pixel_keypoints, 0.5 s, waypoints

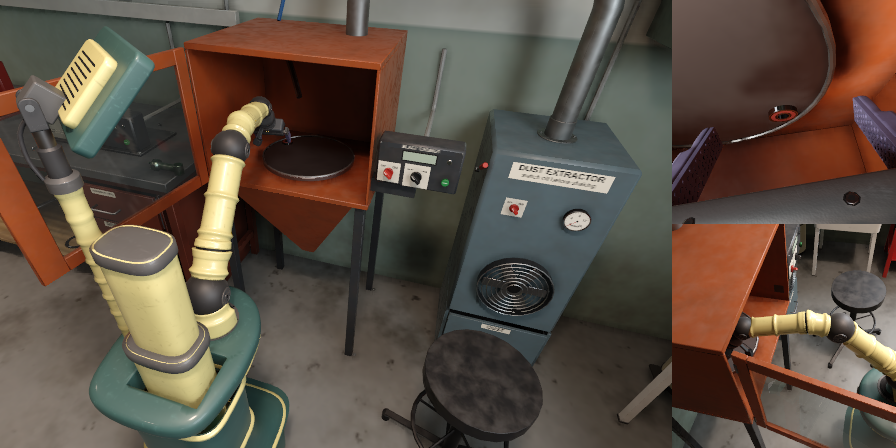R -242 -337 1502, 6 24 97, -99 -10 8, 107. Camera 1636, 3 -80 -60

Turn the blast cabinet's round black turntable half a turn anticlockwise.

R436355549446376548439375542
